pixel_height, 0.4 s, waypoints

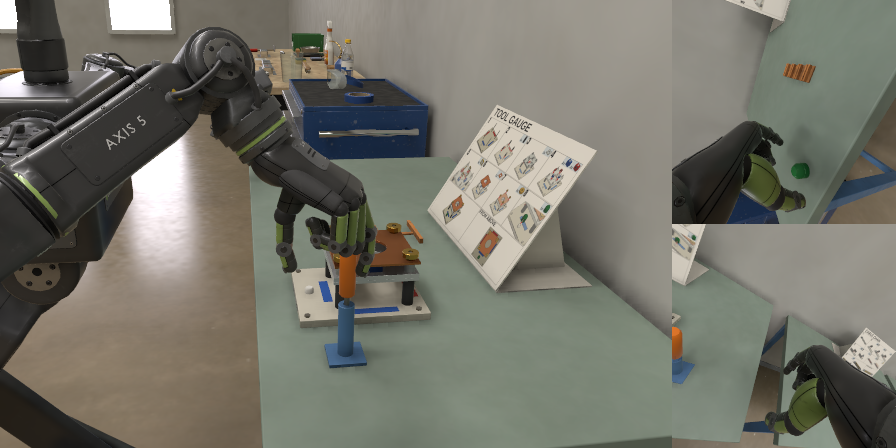R -5 269 557, 1 100 0, 99 -1 -12, 41, tips 15 9 124, 15 85 126, 7 44 74, -10 40 66, -22 39 60. L -199 465 1635, 5 89 46, -99 0 12, 52, tips 15 -2 125, 15 -95 126, 6 -44 75, -10 -40 66, -21 -39 59. Base. Camera 517, 1 37 93, 100 -2 0

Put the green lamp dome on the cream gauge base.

R325261248500500500499t499500500m500500500r500500500l500500500 L264165031501500500479t500488499i500514499m500500500r500500500l500500499 B500500500
